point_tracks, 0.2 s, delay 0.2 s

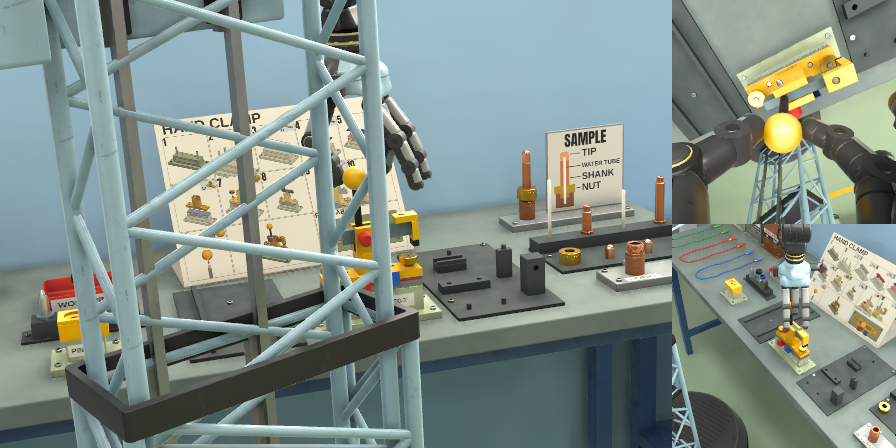R 28 -76 1548, 7 96 28, 96 1 -28, 28, tips 0 -28 175, 30 95 176, 0 24 178, -30 95 176. Camera 585, -7 -96 -28
0: (348.9, 89.2, 1.515)
1: (338.5, 170.8, 1.555)
2: (370.2, 170.8, 1.541)
3: (0.000, -0.028, 0.175)
4: (0.030, 0.095, 0.176)
5: (0.000, 0.024, 0.178)
6: (-0.030, 0.095, 0.176)

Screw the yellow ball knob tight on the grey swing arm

0: (347.8, 88.3, 1.516)
1: (346.8, 168.3, 1.562)
2: (360.1, 171.6, 1.535)
3: (0.000, -0.013, 0.171)
4: (0.030, 0.094, 0.177)
5: (0.000, 0.002, 0.170)
